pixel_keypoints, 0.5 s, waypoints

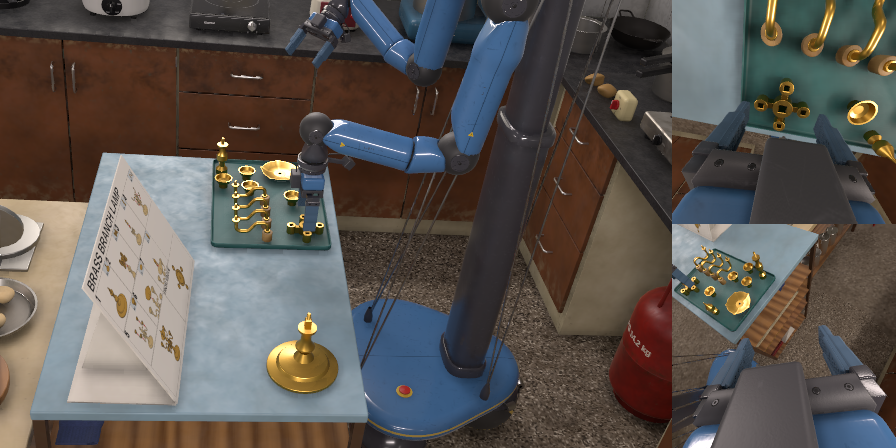R -90 -468 2266, -58 81 -11, -74 -45 50, 94. L -69 -25 1918, -12 82 56, -15 -57 80, 94. Base. Camera 1126, 12 -82 -56

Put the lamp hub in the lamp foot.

R492198500 L473438510466481509472522510 B500500500
